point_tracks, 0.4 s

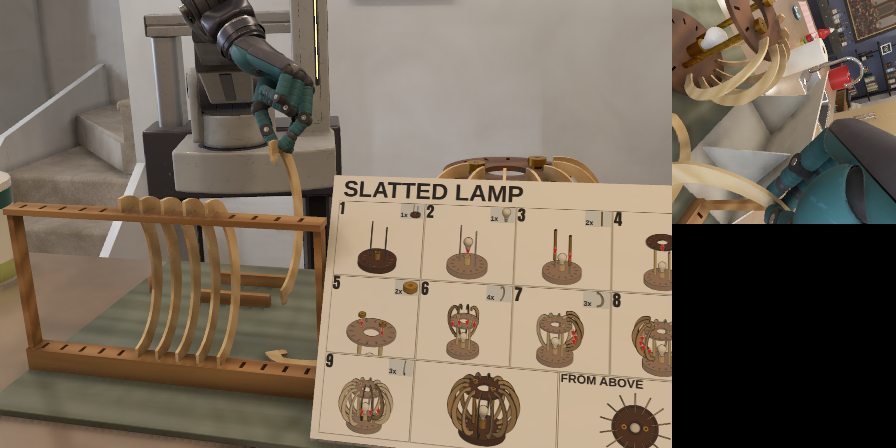R -71 -105 969, -8 98 -16, 96 3 -27, 0, tips 15 40 121, 24 56 121, 6 55 122, -8 29 64, -17 31 57. Base. Camera 1412, -3 -95 -30
0: (288.0, 52.6, 0.988)
1: (272.2, 141.3, 0.971)
2: (287.0, 141.4, 0.966)
3: (0.015, 0.040, 0.121)
4: (0.024, 0.056, 0.121)
5: (0.006, 0.055, 0.122)
6: (-0.008, 0.029, 0.064)
7: (-0.017, 0.031, 0.057)
base: (0.000, 0.000, 0.000)

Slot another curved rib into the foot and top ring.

0: (328.0, 47.9, 1.034)
1: (312.5, 132.4, 1.017)
2: (326.7, 132.5, 1.011)
3: (0.015, 0.050, 0.118)
4: (0.022, 0.052, 0.120)
5: (0.005, 0.049, 0.120)
6: (-0.008, 0.029, 0.063)
7: (-0.016, 0.031, 0.058)
